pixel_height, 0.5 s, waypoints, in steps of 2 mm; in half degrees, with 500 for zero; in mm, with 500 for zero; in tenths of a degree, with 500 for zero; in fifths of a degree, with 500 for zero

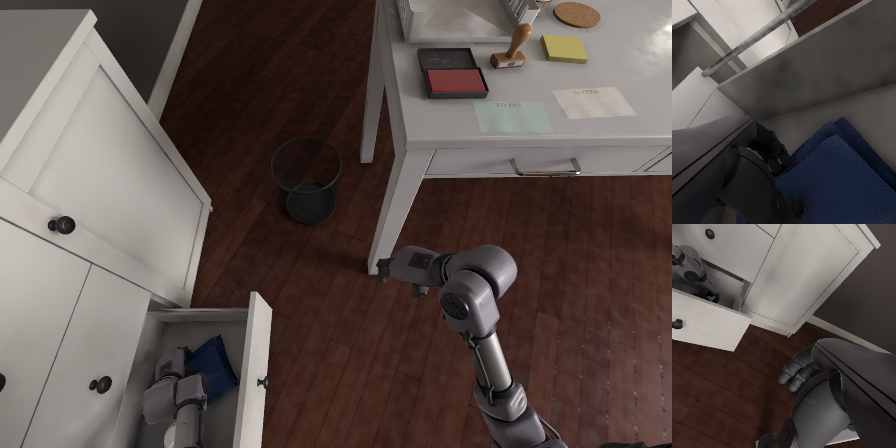R 143 658 195, 0 100 0, -87 0 50, 60, tips 15 9 125, 24 84 125, 5 84 125, -11 40 66, -27 37 60. L -445 1015 49, 3 100 -4, 54 -5 -84, 36, tips 15 -22 124, 23 -73 125, 5 -74 125, -11 -40 65, -27 -37 59. Base. Head -20 62. Camera 1145, 0 88 47, 100 0 0

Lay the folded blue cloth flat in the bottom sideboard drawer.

R399283244500500500499t500500500i500501500m500501499r500500500l500500500 L190366065500500501471t501482496i499510499m500511497r500500495l500500496 B500500500 E499500
